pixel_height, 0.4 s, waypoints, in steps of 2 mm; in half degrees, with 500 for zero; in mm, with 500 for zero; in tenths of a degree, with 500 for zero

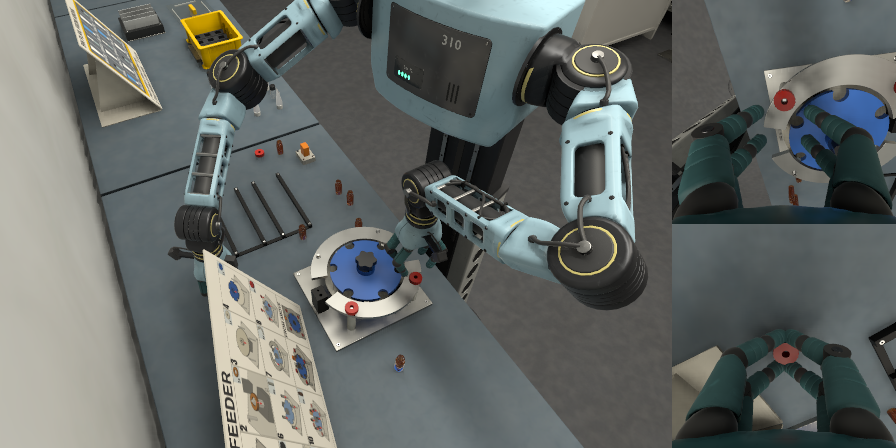R -270 877 569, 0 100 -1, 17 1 98, 0, tips 19 -4 130, 19 7 131, -19 6 129, -19 -6 130. L 145 780 570, 0 100 1, -94 0 -33, 40, tips 19 28 131, 19 -29 131, -19 -28 131, -19 28 131. Base. Camera 1753, -1 76 65, 100 2 0

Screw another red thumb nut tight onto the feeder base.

R235257475501469501500t500507497i500487494m500492496r500510495 L416266492499457499499t500500500m500500500r500500500
